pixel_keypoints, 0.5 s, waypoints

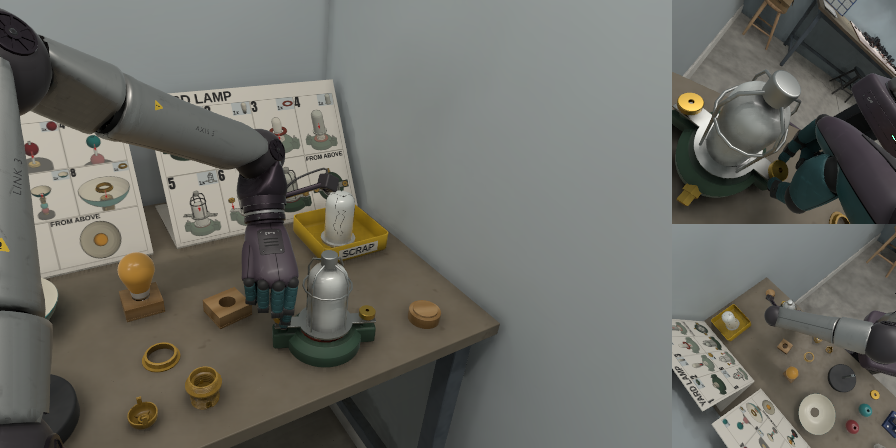R -81 133 747, -6 86 50, 26 50 -83, 10, tips 16 30 124, 15 65 126, 6 45 70, -10 42 61, -22 41 56. Camera 558, 6 -86 -50

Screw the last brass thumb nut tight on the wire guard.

R445530500443619503447641498t484500500i515498500m500500499l500500500
